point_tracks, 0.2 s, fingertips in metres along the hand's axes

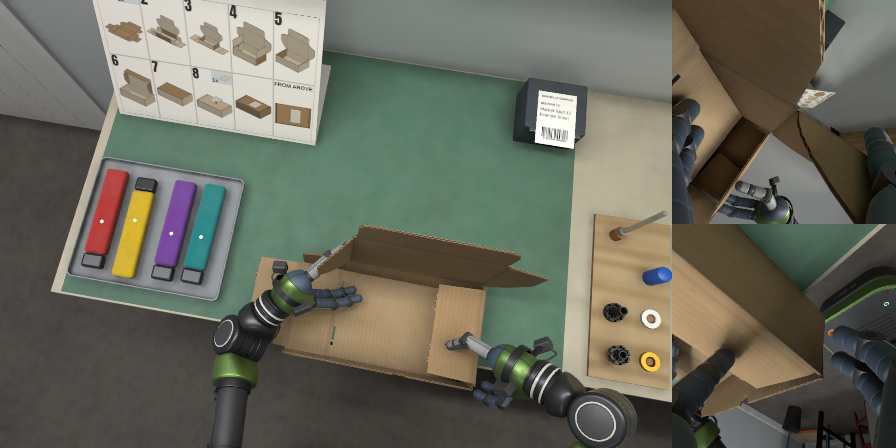R 231 250 888, -39 21 90, 57 82 6, 79, tips 0 -50 145, 12 47 147, -12 47 147. L 31 84 927, 89 -32 32, 0 -71 -71, 126, tips 0 76 145, 12 -74 146, -12 -74 147. Base. Camera 1760, 1 -26 -97
0: (517.8, 371.0, 0.781)
1: (452.4, 344.5, 0.885)
2: (484.3, 390.4, 0.891)
3 thumb: (0.000, -0.050, 0.145)
4 index: (0.012, 0.047, 0.147)
5 middle: (-0.012, 0.047, 0.147)
10: (290.8, 293.5, 0.888)
11: (353.2, 242.0, 0.875)
12: (351.1, 294.3, 0.978)
13 thumb: (0.000, 0.076, 0.145)
14 index: (0.012, -0.074, 0.146)
15 middle: (-0.012, -0.074, 0.147)
base: (0.000, 0.000, 0.000)

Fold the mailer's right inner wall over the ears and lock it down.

0: (514.0, 368.2, 0.779)
1: (451.4, 344.7, 0.887)
2: (488.9, 382.9, 0.895)
3 thumb: (0.000, -0.046, 0.146)
10: (291.5, 294.1, 0.889)
11: (354.0, 242.8, 0.876)
12: (351.3, 294.7, 0.980)
13 thumb: (0.000, 0.075, 0.145)
14 index: (0.012, -0.082, 0.143)
